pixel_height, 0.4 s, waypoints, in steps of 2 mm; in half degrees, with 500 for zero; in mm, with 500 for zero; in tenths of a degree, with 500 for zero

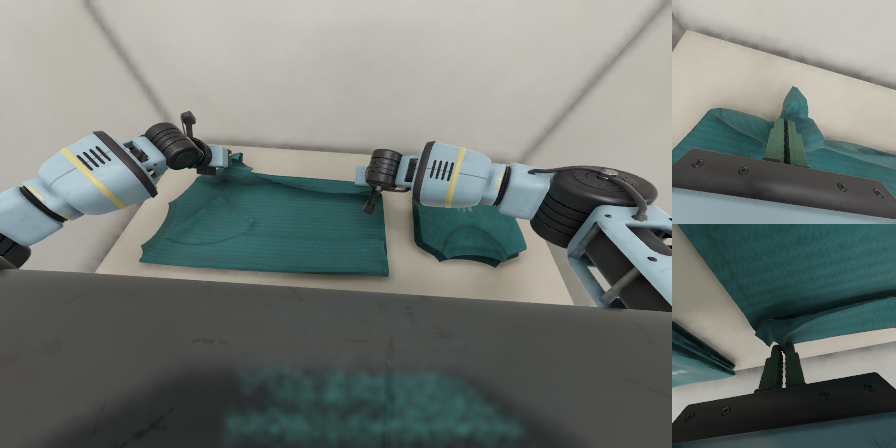R 109 512 472, 3 81 58, -100 -1 6, 6. L -329 469 509, 3 78 62, 100 1 -6, 3. Base. Camera 1374, 0 85 53, 100 0 0

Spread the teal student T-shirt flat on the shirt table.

R371184432503500499502 L222166455501500500497 B500500500
